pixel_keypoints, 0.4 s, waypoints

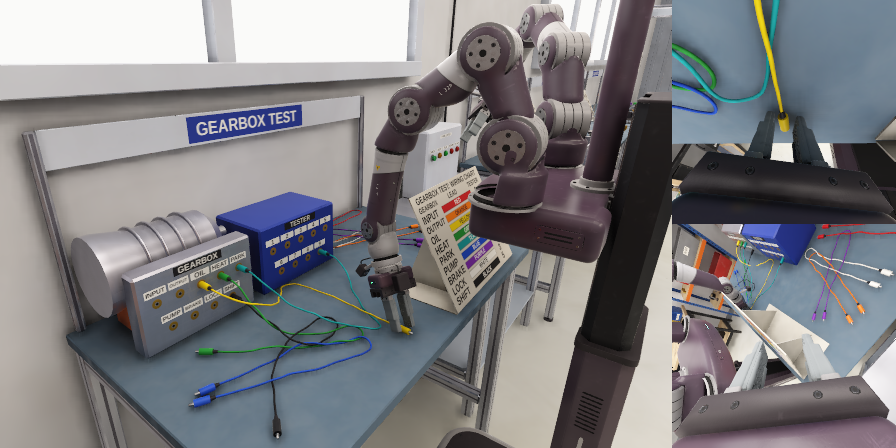R 424 -285 1328, -53 82 -21, -14 17 98, 50. L 149 225 943, 24 97 -2, 85 -20 48, 28. Base. Camera 1431, 0 -93 -36

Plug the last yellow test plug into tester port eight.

R649322500 L552570500569645493561649506
